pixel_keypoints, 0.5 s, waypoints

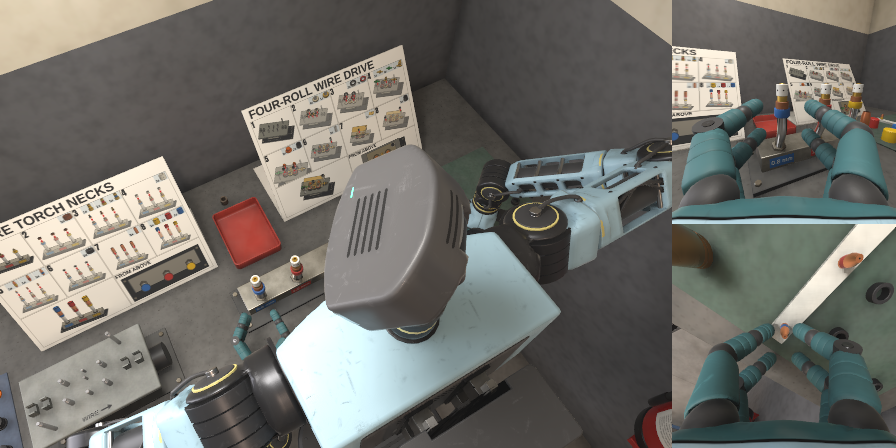R 328 23 1196, 2 50 87, 35 -82 46, 18, tips 18 -17 132, 19 17 131, -19 17 131, -19 -17 131. L -152 192 1001, -11 -95 30, 99 -11 4, 42, tips 19 29 131, 19 -30 132, -19 -29 131, -19 29 131. Base. Camera 1079, -2 -50 -86

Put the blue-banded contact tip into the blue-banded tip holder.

R646474500633517503635508497t500509500i500493500m500490500r500511500 L429732500439637500411643500t500500500i500500500m500500500r500500500 B500500500
